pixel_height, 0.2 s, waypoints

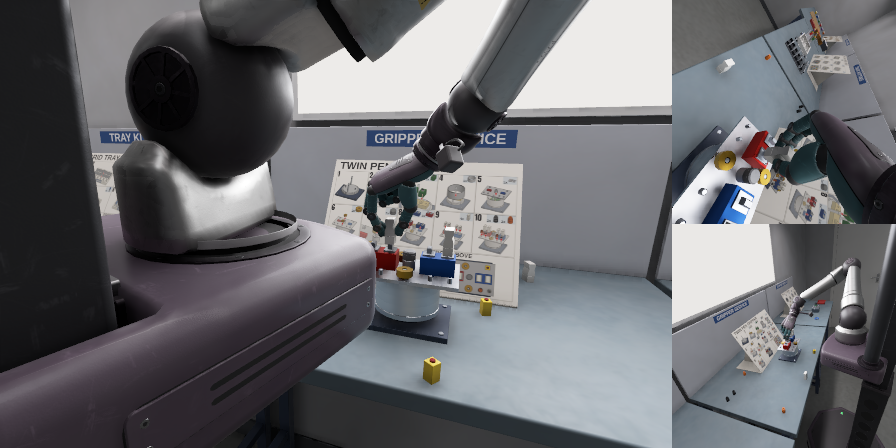R 96 146 595, 8 94 34, -95 -3 31, 11, tips 15 34 124, 23 60 125, 6 59 125, -10 43 56, -22 42 51. Base. Camera 311, 0 23 97, 100 -1 0

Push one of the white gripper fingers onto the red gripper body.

R390231158500500500489t501516495i499491497m499493497r500500500l501499500 B500500500
